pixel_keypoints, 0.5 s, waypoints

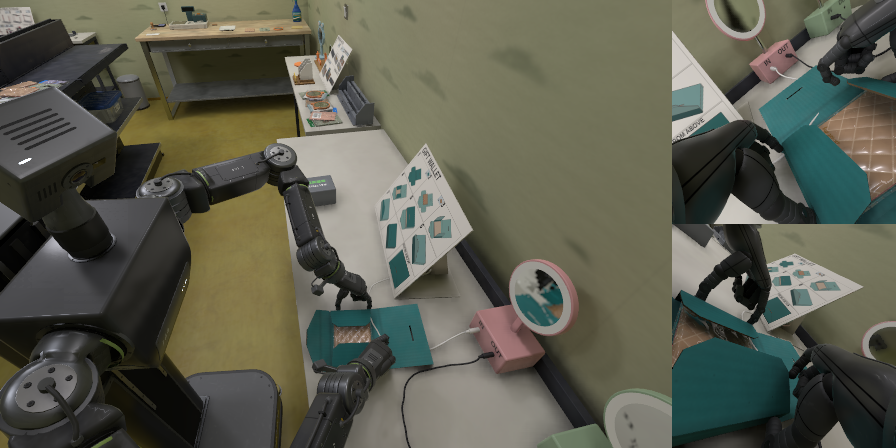R 97 321 748, 22 53 82, 60 -74 31, 32, tips 12 9 91, 13 70 91, 5 36 63, -8 34 55, -18 33 50. L 48 225 852, 2 83 56, -100 2 1, 48, tips 13 2 104, 12 -80 104, 5 -36 62, -8 -33 56, -18 -33 50. Base. Camera 759, 0 -74 -67

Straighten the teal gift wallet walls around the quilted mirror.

R543688492542713497551688495t501500500i500499500r500500500l500500500 L519576493507626491529623496t500500499i501500500m500500500r500500500l500500500 B500500500
